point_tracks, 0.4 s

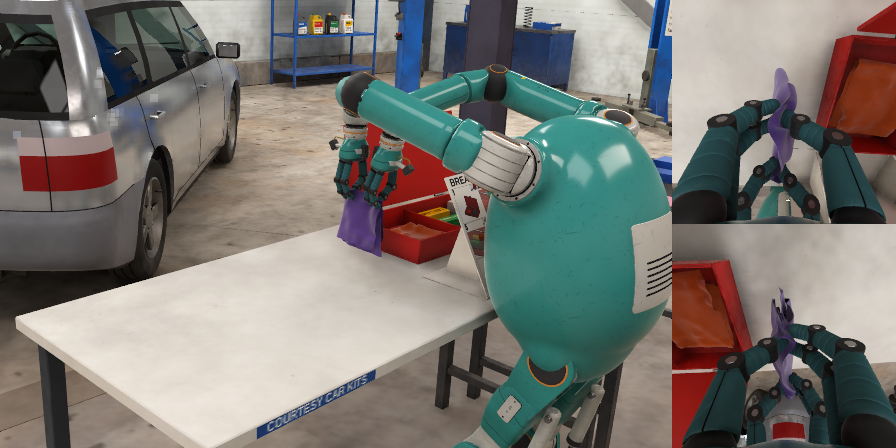R 106 -56 1972, -19 89 41, -71 17 -69, 0, tips 0 -3 143, 12 13 143, -12 9 147. L 42 -80 2035, -4 96 29, 71 -17 68, 0, tips 0 3 143, 12 -12 146, -12 -14 145. Base. Camera 717, 4 -95 -30
0: (387.4, 156.1, 1.922)
1: (379.7, 199.9, 1.979)
2: (374.4, 201.1, 1.965)
3: (0.000, -0.003, 0.143)
4: (0.012, 0.013, 0.143)
5: (-0.012, 0.009, 0.147)
10: (353.8, 146.6, 2.001)
11: (354.1, 191.7, 2.042)
12: (348.7, 192.8, 2.028)
13: (0.000, 0.003, 0.143)
14: (0.012, -0.012, 0.146)
15: (-0.012, -0.014, 0.145)
base: (0.000, 0.000, 0.000)

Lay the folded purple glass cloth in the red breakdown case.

0: (387.1, 156.2, 1.921)
1: (379.5, 200.0, 1.978)
2: (374.2, 201.2, 1.964)
3: (0.000, 0.020, 0.128)
4: (0.012, 0.001, 0.138)
5: (-0.012, -0.014, 0.134)
10: (353.4, 146.8, 2.000)
11: (353.8, 191.8, 2.041)
12: (348.4, 193.0, 2.028)
13: (0.000, -0.018, 0.129)
14: (0.012, 0.008, 0.136)
15: (-0.012, 0.003, 0.137)
base: (0.000, -0.011, -0.007)
